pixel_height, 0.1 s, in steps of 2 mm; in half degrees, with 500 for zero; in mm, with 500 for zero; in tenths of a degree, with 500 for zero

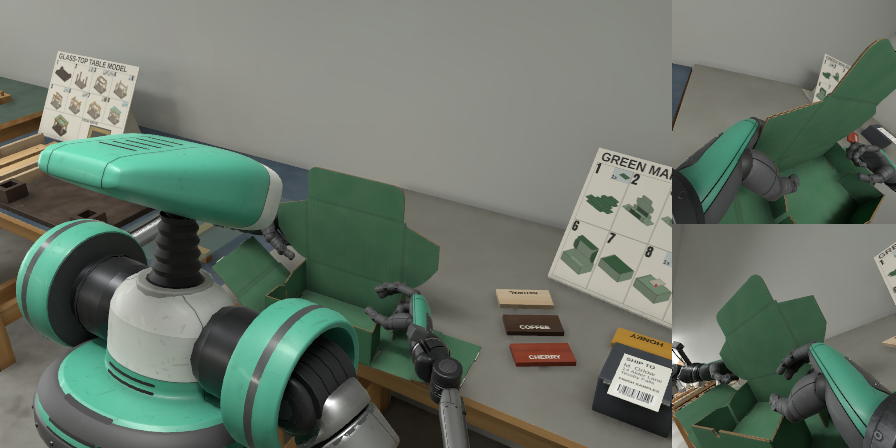R 63 737 1040, -77 18 62, 51 -41 76, 30, tips 17 25 124, 24 70 126, 6 70 125, -10 40 66, -21 39 60. L -90 707 1193, 64 52 -57, -65 -3 -76, 41, tips 15 -19 124, 24 -75 125, 7 -75 125, -9 -40 66, -21 -39 59. Base. Camera 1629, -1 48 88, 100 2 0

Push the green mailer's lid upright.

R376306440486500507502t496497501i500499500m500499500r500500500l500500500 L299247461500500500499t500500500i500501501m500500500r500500499l500500500 B500500500
